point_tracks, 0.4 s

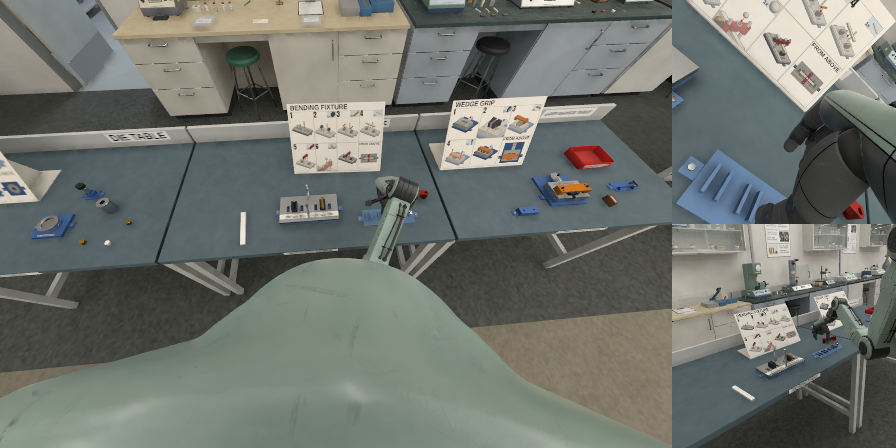R 184 -89 908, 9 48 87, -9 -87 49, 47, tips 19 11 148, 19 102 150, 8 53 90, -13 48 80. Camera 834, 0 -50 -87
0: (383.4, 182.0, 0.803)
1: (381.9, 207.9, 0.891)
2: (378.9, 194.3, 0.924)
3: (0.019, 0.011, 0.148)
4: (0.019, 0.102, 0.150)
5: (0.008, 0.053, 0.090)
6: (-0.013, 0.048, 0.080)

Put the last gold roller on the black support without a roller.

0: (404.7, 187.4, 0.817)
1: (402.6, 212.4, 0.904)
2: (398.8, 198.7, 0.938)
5: (0.007, 0.053, 0.089)
